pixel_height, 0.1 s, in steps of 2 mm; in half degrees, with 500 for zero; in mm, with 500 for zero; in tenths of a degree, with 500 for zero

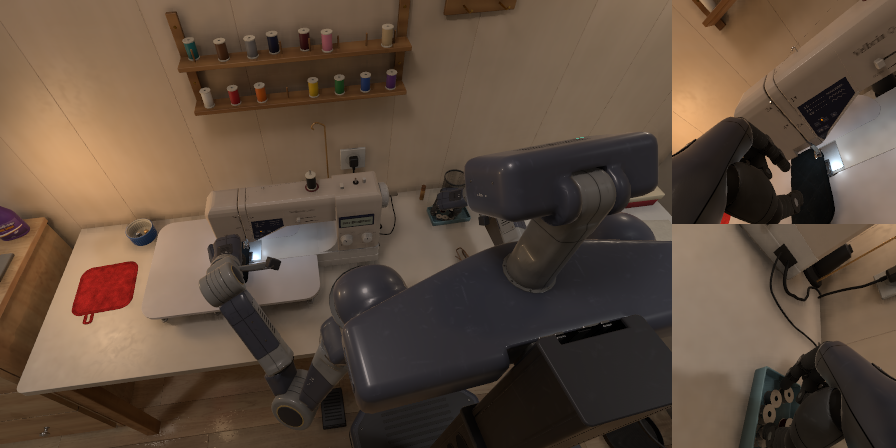R 333 979 847, 1 95 30, -99 -3 15, 25, tips 15 19 124, 15 74 125, 7 44 74, -10 40 66, -22 39 59. L -274 776 537, -9 95 30, 26 31 -91, 12, tips 15 -28 125, 15 -66 126, 6 -44 74, -10 -40 66, -22 -39 60. Base. Camera 1749, -3 77 64, 100 4 0

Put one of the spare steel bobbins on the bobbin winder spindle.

R442213384500500500501t500499500i500500500m500500500r500500500l500500500 L239258486500500500501t500499500i500500500m500500500r500500500l500500500 B500500500
